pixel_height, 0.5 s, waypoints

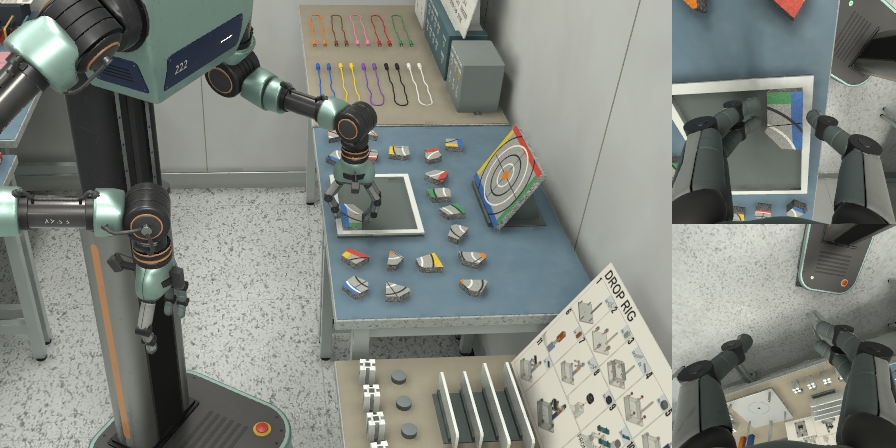R -254 946 999, 1 100 2, 28 -2 96, 70, tips 0 -44 146, 12 43 147, -12 43 147. L 77 1065 1509, 2 100 1, -100 2 3, 50, tips 0 34 146, 12 -33 147, -12 -34 147. Base. Camera 1111, 2 59 81, 100 -4 0

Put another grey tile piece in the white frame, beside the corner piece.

R162325164500500500501t500500500i500500500m500500500 L376200054500583500517t500509500i500491500m500492500 B500500500
